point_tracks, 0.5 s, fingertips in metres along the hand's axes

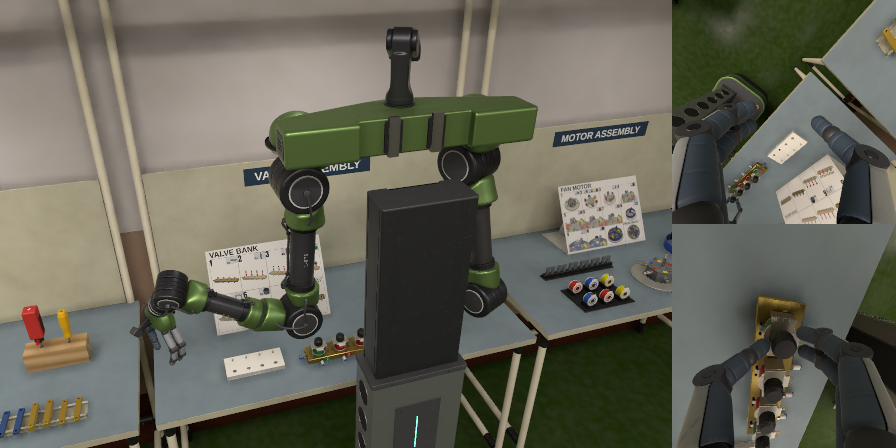R 160 349 1898, 10 93 35, 54 25 -81, 29, tips 0 -24 145, 12 22 147, -12 23 146. L -441 330 1432, 0 88 48, -79 -29 54, 60, tips 0 39 145, 12 -38 146, -12 -38 147. Base. Camera 2111, 0 -88 -48
0: (379.0, 293.5, 1.856)
1: (377.1, 321.6, 1.918)
2: (385.8, 327.3, 1.878)
3 thumb: (0.000, -0.024, 0.145)
4 index: (0.012, 0.022, 0.147)
5 middle: (-0.012, 0.023, 0.146)
10: (158.1, 313.2, 1.375)
11: (155.9, 344.0, 1.453)
12: (175.0, 356.8, 1.410)
13 thumb: (0.000, 0.039, 0.145)
14 index: (0.012, -0.038, 0.146)
15 middle: (-0.012, -0.038, 0.147)
base: (0.000, 0.000, 0.000)

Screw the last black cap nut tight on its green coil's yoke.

0: (379.0, 293.5, 1.856)
1: (377.9, 322.1, 1.914)
2: (384.9, 326.7, 1.882)
3 thumb: (0.000, -0.023, 0.146)
4 index: (0.012, 0.013, 0.147)
5 middle: (-0.012, 0.013, 0.147)
10: (158.1, 313.3, 1.375)
11: (155.8, 344.0, 1.454)
12: (175.0, 356.8, 1.410)
14 index: (0.012, -0.037, 0.146)
